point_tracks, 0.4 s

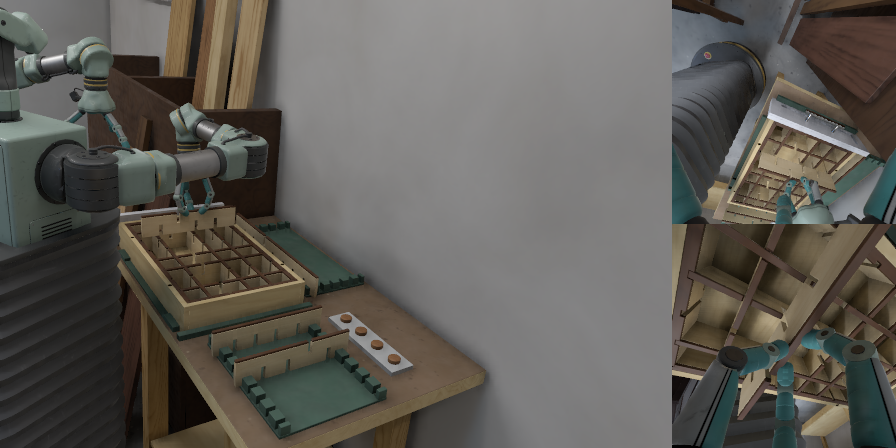R -393 -41 1575, -1 97 24, 57 20 -80, 21, tips 0 -3 144, 22 14 147, -22 14 147. L -661 -225 1608, -10 93 36, 0 -37 93, 142, tips 0 109 127, 95 -55 129, -95 -55 129. Base. Camera 715, 11 -92 -37
0: (188.7, 164.3, 1.547)
1: (188.0, 206.8, 1.591)
2: (193.6, 209.5, 1.559)
3: (0.000, -0.003, 0.144)
4: (0.022, 0.014, 0.147)
5: (-0.022, 0.014, 0.147)
10: (95.6, 99.0, 1.565)
11: (108.3, 135.8, 1.684)
12: (86.0, 149.5, 1.533)
13: (0.000, 0.109, 0.127)
14: (0.095, -0.055, 0.129)
15: (-0.095, -0.055, 0.129)
base: (0.000, 0.000, 0.000)

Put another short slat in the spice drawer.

0: (189.2, 164.9, 1.545)
1: (188.7, 207.4, 1.589)
2: (193.9, 210.0, 1.558)
3: (0.000, 0.013, 0.134)
4: (0.020, 0.000, 0.143)
5: (-0.020, 0.000, 0.144)
10: (95.6, 99.0, 1.564)
11: (108.3, 135.7, 1.683)
12: (86.0, 149.5, 1.533)
14: (0.096, -0.055, 0.128)
15: (-0.096, -0.055, 0.128)
